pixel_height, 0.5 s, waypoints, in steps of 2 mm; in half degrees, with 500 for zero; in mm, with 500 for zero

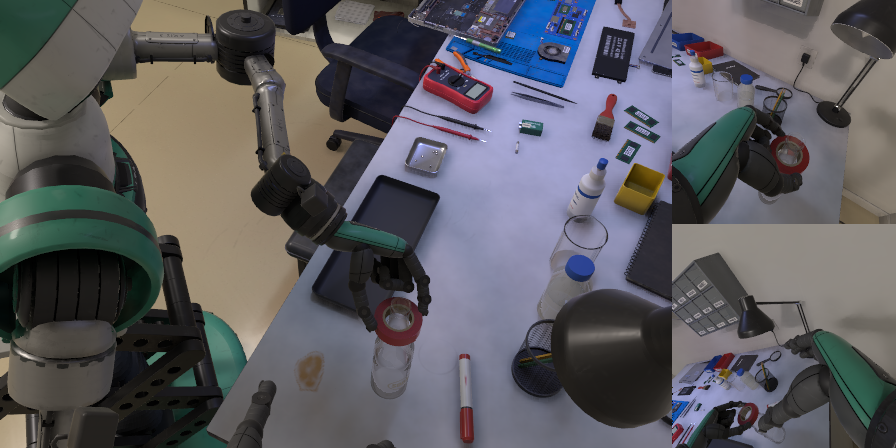R -13 515 189, 47 41 78, 86 -3 -50, 96, tips 15 -12 123, 21 106 124, 4 106 125, -13 107 122, -28 104 102. L 78 682 395, 24 65 -72, -95 -1 -32, 37, tips 15 -11 124, 15 -81 126, 6 -46 63, -10 -42 56, -22 -41 51. Camera 1636, 0 78 62, 100 0 0

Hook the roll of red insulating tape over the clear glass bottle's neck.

R321423560 L396313476499499499498t500501500i500499500m500500500r500501500l501502501
